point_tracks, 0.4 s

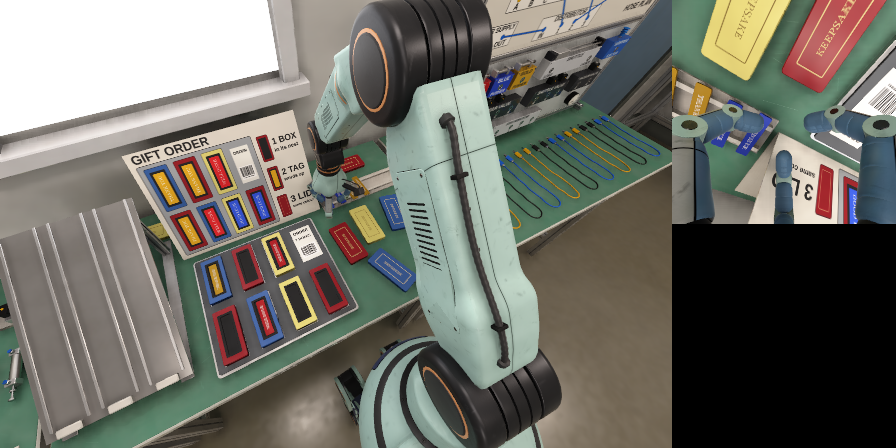R -17 -55 801, 1 56 83, -88 39 -26, 44, tips 0 -30 132, 26 15 133, -26 15 133. Base. Head -28 56. Camera 1516, 0 -56 -83
0: (328.2, 175.8, 0.702)
1: (338.9, 200.2, 0.809)
2: (319.6, 208.4, 0.793)
3: (0.000, -0.030, 0.132)
4: (0.026, 0.015, 0.133)
5: (-0.026, 0.015, 0.133)
base: (0.000, 0.000, 0.000)
head: (-0.490, 0.977)

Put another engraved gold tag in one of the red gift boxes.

0: (353.9, 159.9, 0.740)
1: (360.7, 185.4, 0.848)
2: (342.7, 192.8, 0.831)
